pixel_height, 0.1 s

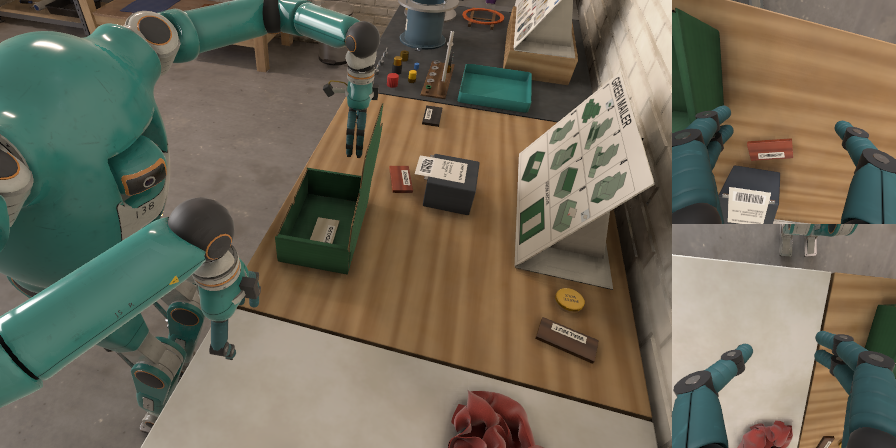R -139 600 401, 2 99 14, 17 -14 97, 69, tips 0 -44 146, 12 42 147, -12 42 147. L 61 636 969, 0 100 0, 14 1 99, 115, tips 0 67 145, 12 -66 147, -12 -66 147. Base. Camera 742, 1 70 72, 100 -1 0

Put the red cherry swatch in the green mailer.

R237323143500500500501t500500500i500500500m500501500 L366132099501495500501t500500500i500500500m500500500 B500500500
